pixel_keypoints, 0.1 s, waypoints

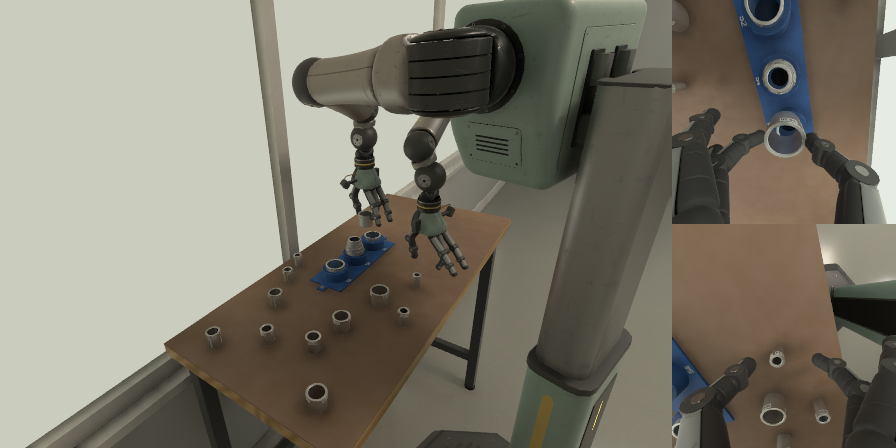R 246 94 1052, 6 90 42, 63 29 -72, 64, tips 0 -42 145, 23 102 129, 0 40 146, -23 102 129. L 93 -36 1200, 6 91 42, -63 -30 72, 42, tips 0 32 145, 23 -78 145, 0 -28 146, -23 -79 145. Base. Camera 645, -5 -90 -44

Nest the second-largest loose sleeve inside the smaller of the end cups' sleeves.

R591490500576541502602560497t500500500i500500501m500500500r500500501 L535436538531485532541492542t500490498i500500500m500514496r500500500 B500500500
